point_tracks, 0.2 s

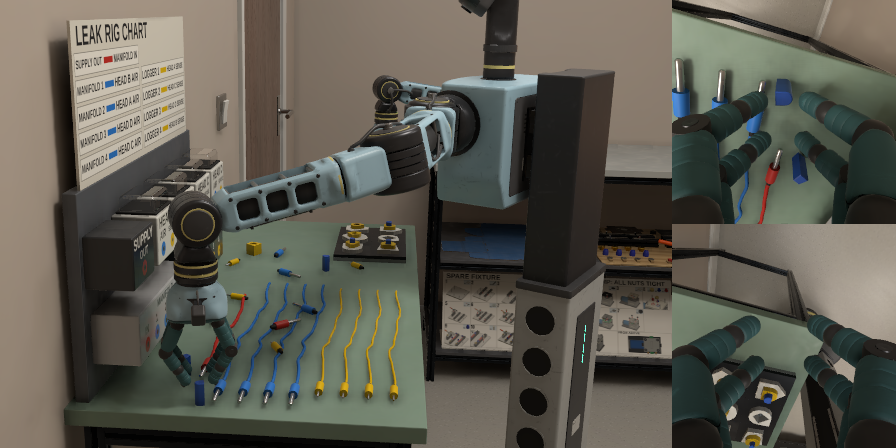R 125 -127 2138, -2 97 26, 98 -4 21, 34, tips 19 -25 131, 19 25 131, -19 25 131, -19 -25 131. L -194 206 1165, -2 97 25, -98 3 -18, 22, tips 19 19 131, 19 -20 131, -19 -18 131, -19 17 131. Base. Camera 542, 2 -97 -25
0: (384.9, 127.7, 2.107)
1: (373.1, 174.1, 2.132)
2: (393.4, 173.6, 2.144)
3: (0.019, -0.025, 0.131)
4: (0.019, 0.025, 0.131)
5: (-0.019, 0.025, 0.131)
6: (-0.019, -0.025, 0.131)
10: (195.5, 288.6, 1.135)
11: (182.5, 370.1, 1.161)
12: (212.8, 368.3, 1.169)
13: (0.019, 0.019, 0.131)
14: (0.019, -0.020, 0.131)
15: (-0.019, -0.018, 0.131)
16: (-0.019, 0.017, 0.131)
base: (0.000, 0.000, 0.000)

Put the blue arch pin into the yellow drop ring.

0: (387.9, 113.2, 2.112)
1: (376.5, 159.9, 2.136)
2: (396.3, 159.2, 2.150)
4: (0.019, 0.026, 0.131)
6: (-0.019, -0.024, 0.131)
10: (195.7, 292.7, 1.137)
11: (185.4, 373.7, 1.164)
12: (210.2, 372.2, 1.170)
13: (0.019, 0.014, 0.131)
14: (0.019, -0.016, 0.131)
15: (-0.019, -0.013, 0.131)
16: (-0.019, 0.011, 0.131)
